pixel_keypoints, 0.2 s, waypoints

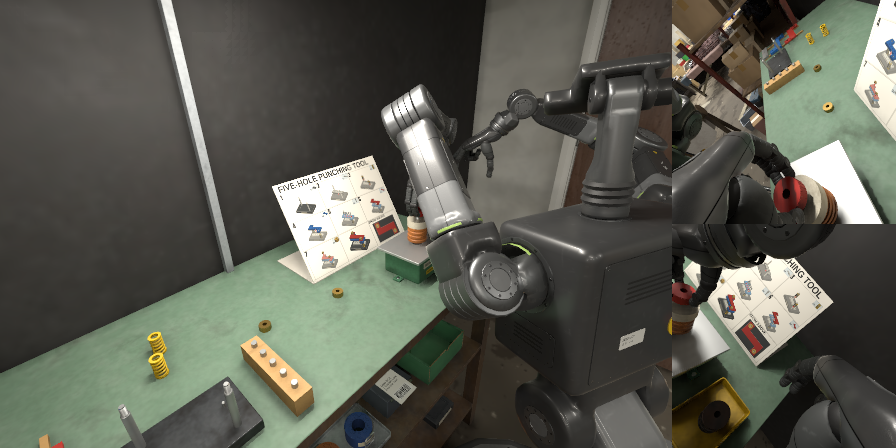R 420 -159 1021, 7 90 42, -89 -14 44, 78, tips 15 0 125, 24 93 125, 6 94 126, -10 40 66, -22 39 60. L 226 -41 915, 7 90 42, 59 -38 72, 29, tips 16 -23 124, 24 -67 125, 6 -68 126, -10 -43 56, -22 -42 51. Base. Camera 553, -7 -90 -42

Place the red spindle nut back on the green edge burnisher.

R639362500654423498617420502t500500500i500500500m500500500r500500500l500500500 L582414501583474496578480508t501486497i499507498m500507498r500500500l501500500 B500500500
